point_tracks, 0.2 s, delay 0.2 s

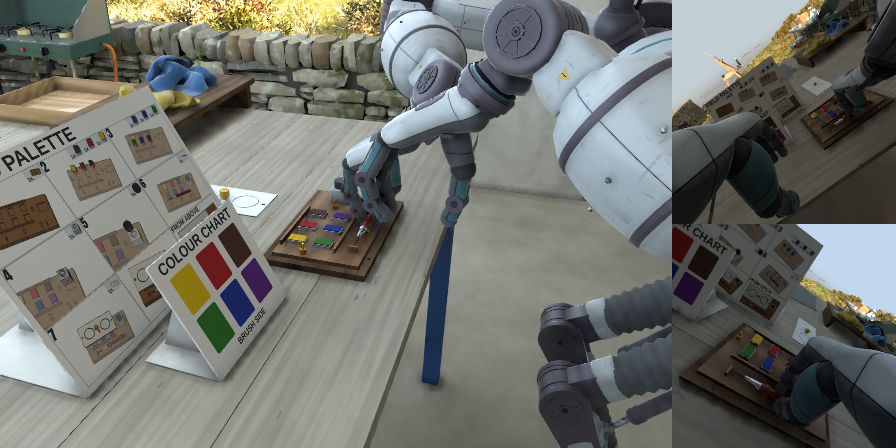R 61 -22 1081, 1 88 48, -94 -16 31, 6, tips 22 43 153, 30 70 155, 6 70 154. L 104 -21 768, 1 88 48, 93 17 -34, 59, tips 21 -18 153, 30 -98 155, 6 -98 155. Base. Camera 540, -1 -88 -48
0: (370.6, 147.3, 1.023)
1: (376.1, 211.5, 1.077)
2: (362.0, 209.3, 1.085)
3: (0.022, 0.043, 0.153)
4: (0.030, 0.070, 0.155)
5: (0.006, 0.070, 0.154)
10: (422.3, 115.2, 0.711)
11: (447.9, 211.6, 0.755)
12: (387.1, 201.5, 0.782)
13: (0.021, -0.018, 0.153)
14: (0.030, -0.098, 0.155)
15: (0.006, -0.098, 0.155)
base: (0.000, 0.000, 0.000)

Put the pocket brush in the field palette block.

0: (370.5, 148.5, 1.025)
1: (374.4, 212.4, 1.079)
2: (363.7, 210.7, 1.085)
3: (0.023, 0.057, 0.149)
4: (0.030, 0.061, 0.152)
5: (0.006, 0.067, 0.153)
10: (422.3, 115.2, 0.711)
11: (448.0, 211.6, 0.755)
12: (387.0, 201.5, 0.782)
13: (0.022, -0.018, 0.153)
